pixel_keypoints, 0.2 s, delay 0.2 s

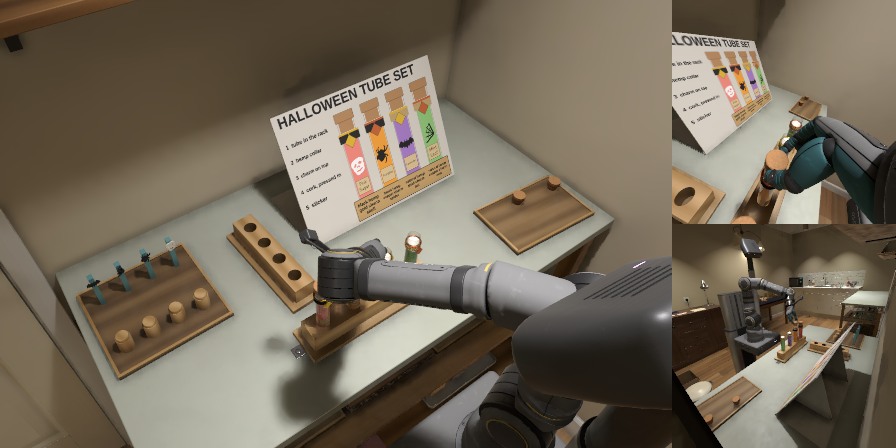R 33 67 981, -29 28 92, 82 -42 39, 14, tips 13 20 104, 12 55 105, 6 37 53. Base. Camera 960, 0 -67 -74

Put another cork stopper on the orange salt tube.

R543530503514558505523550500t501517496i503483494m500500500 B500500500
